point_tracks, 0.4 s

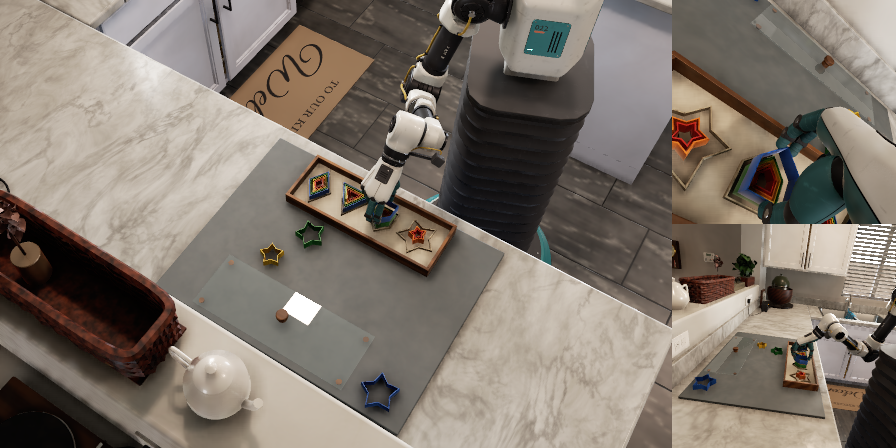R 116 -38 1873, -1 53 85, -55 70 -45, 57, tips 15 10 124, 24 82 126, 6 81 125, -10 43 56, -22 42 51. Base. Camera 1642, 1 -53 -85
0: (384.9, 179.6, 1.771)
1: (389.8, 197.1, 1.890)
2: (373.5, 218.5, 1.856)
3: (0.015, 0.010, 0.124)
4: (0.024, 0.082, 0.126)
5: (0.006, 0.081, 0.125)
6: (-0.010, 0.043, 0.056)
7: (-0.022, 0.042, 0.051)
base: (0.000, 0.000, 0.000)

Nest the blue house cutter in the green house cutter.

0: (385.0, 180.5, 1.772)
1: (388.3, 200.0, 1.887)
2: (375.3, 217.2, 1.859)
3: (0.016, 0.019, 0.124)
4: (0.023, 0.076, 0.126)
5: (0.006, 0.077, 0.124)
7: (-0.021, 0.042, 0.051)
